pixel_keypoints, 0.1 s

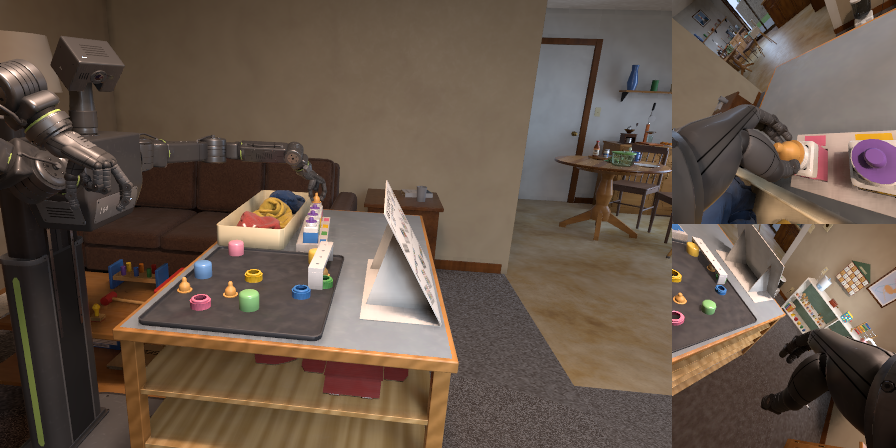R -383 -33 749, -4 96 27, 98 -1 19, 56, tips 13 5 105, 20 74 105, 5 74 105, -9 34 55, -18 33 50. L -75 -100 1809, -4 96 27, -80 13 -58, 26, tips 12 -20 104, 20 -59 105, 5 -60 105, -8 -36 47, -18 -35 43. Base. Camera 521, 4 -96 -27

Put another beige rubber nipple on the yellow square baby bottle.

R256355500235468499289468500t500500500i500500500r500500500l500500500 L481414500474461498486459502t500508500i500493500m500493500r500501503l500500503 B500500500
